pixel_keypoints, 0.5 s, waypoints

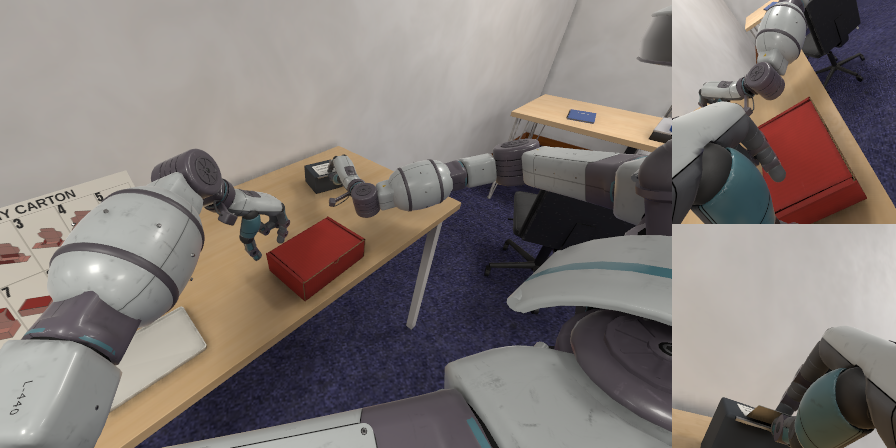R -16 -187 1154, -37 0 93, -7 -100 -3, 0, tips 22 54 151, 24 71 154, 9 54 86. L -156 48 721, 1 78 63, -64 49 -59, 31, tips 21 -23 153, 22 -93 155, 9 -54 93. Base. Camera 1480, -1 -78 -62

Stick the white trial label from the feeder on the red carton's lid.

R507390463495404467494396467t500507498i502489496m500501493 L424466499425537502440522496t500500500i500500500m499500500 B500500500
